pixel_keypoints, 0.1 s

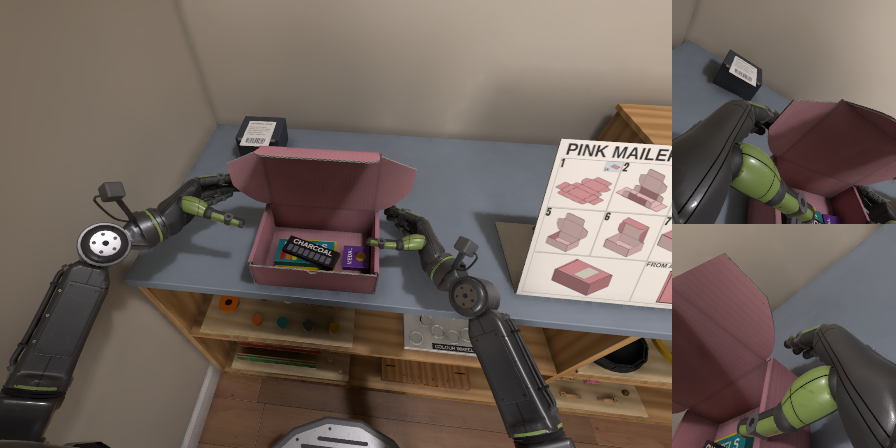R 96 8 661, -90 -17 39, 39 -69 61, 96, tips 34 -10 122, 21 105 124, 4 106 126, -12 107 122, -28 104 102. L -185 -47 600, 95 4 31, 18 75 -63, 96, tips 15 12 123, 21 -107 124, 4 -106 125, -13 -107 122, -28 -105 102. Base. Head 6 50. Camera 576, 0 -64 -77

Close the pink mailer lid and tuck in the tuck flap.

R601526510534541514551483509t473504501i500500500m500500500r500500500l500500500 L333470467404512466405444470t500500500i499501500m500500500r500500500l501500500 B500500500
